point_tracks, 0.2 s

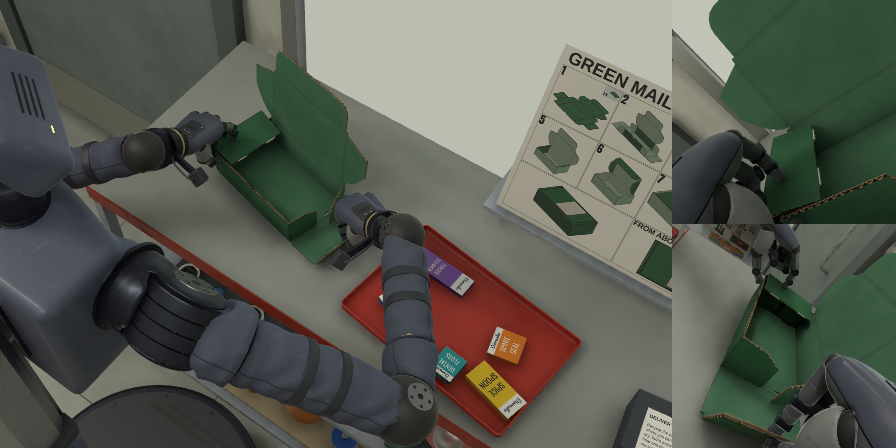R 17 19 1572, -11 40 91, -51 -81 30, 0, tips 15 31 124, 18 43 123, 7 45 63, -10 43 56, -22 42 51. L -219 -140 1666, 20 31 93, -58 80 -14, 22, tips 15 -26 123, 13 -82 125, 6 -44 66, -10 -42 59, -22 -41 53. Base. Camera 1370, 1 -56 -83
0: (353.1, 205.9, 1.463)
1: (347.2, 238.1, 1.569)
2: (341.6, 229.1, 1.575)
3: (0.015, 0.031, 0.124)
4: (0.018, 0.043, 0.123)
5: (0.007, 0.045, 0.063)
6: (-0.010, 0.043, 0.056)
7: (-0.022, 0.042, 0.051)
10: (200.4, 124.9, 1.555)
11: (215.2, 159.2, 1.663)
12: (228.0, 142.0, 1.669)
13: (0.015, -0.026, 0.123)
14: (0.013, -0.082, 0.125)
15: (0.006, -0.044, 0.066)
16: (-0.010, -0.042, 0.059)
17: (-0.022, -0.041, 0.053)
base: (0.000, 0.000, 0.000)

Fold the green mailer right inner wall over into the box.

0: (354.3, 206.7, 1.465)
1: (348.2, 238.8, 1.571)
2: (342.6, 229.9, 1.577)
3: (0.015, 0.030, 0.124)
4: (0.018, 0.045, 0.124)
5: (0.007, 0.044, 0.063)
6: (-0.010, 0.042, 0.056)
7: (-0.021, 0.041, 0.051)
10: (202.7, 127.4, 1.566)
11: (218.4, 159.3, 1.674)
12: (226.1, 149.6, 1.679)
13: (0.016, -0.035, 0.121)
14: (0.016, -0.064, 0.123)
15: (0.006, -0.044, 0.064)
16: (-0.010, -0.042, 0.056)
17: (-0.021, -0.041, 0.052)
